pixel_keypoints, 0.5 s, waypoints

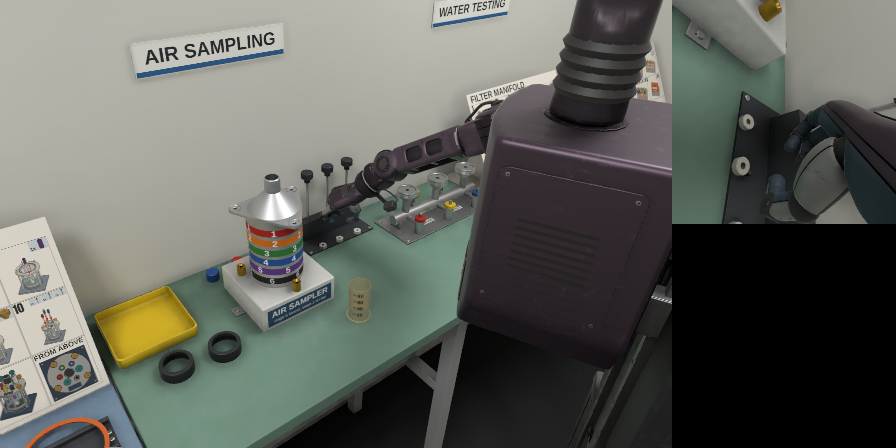R 9 -5 1214, -10 62 77, -99 2 -14, 15, tips 14 20 91, 14 59 91, 5 37 62, -8 34 55, -18 33 50. Base. Camera 1487, 1 -84 -54

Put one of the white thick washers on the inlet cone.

R507477522509521522494523522t500499500i500500500m500500500r500500500l501500499
